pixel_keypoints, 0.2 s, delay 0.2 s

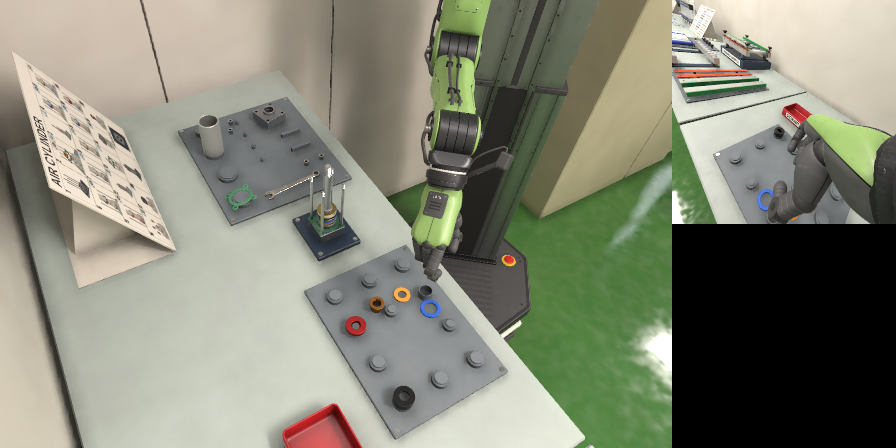R 185 69 906, 20 73 65, -52 64 -56, 29, tips 16 16 107, 16 77 107, 6 44 74, -10 40 66. Base. Camera 881, 3 -64 -77

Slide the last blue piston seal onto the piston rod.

R599498525609560521600587525t500500500i500500500m500500500r500500500 B500500500
